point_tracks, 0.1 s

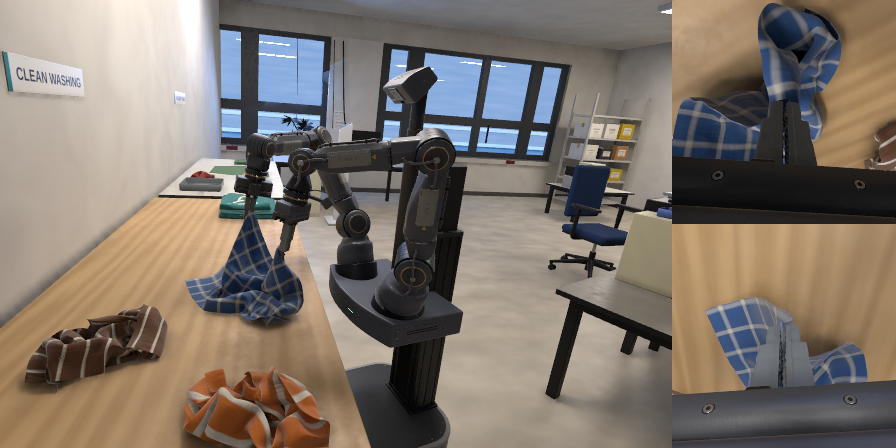R -281 -27 1194, -24 94 24, 92 14 37, 3. L -133 58 976, -24 94 23, -39 12 -91, 2. Base. Camera 1318, 7 -96 -28
0: (253.9, 178.1, 1.165)
1: (243.2, 214.0, 1.189)
2: (250.4, 215.1, 1.198)
10: (293.8, 201.1, 0.949)
11: (281.7, 245.8, 0.966)
12: (286.0, 244.4, 0.986)
base: (0.000, 0.000, 0.000)

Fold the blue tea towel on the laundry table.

0: (258.2, 173.1, 1.168)
1: (245.7, 208.6, 1.190)
2: (252.2, 209.9, 1.199)
10: (296.4, 195.0, 0.941)
11: (281.9, 239.7, 0.957)
12: (286.7, 239.0, 0.974)
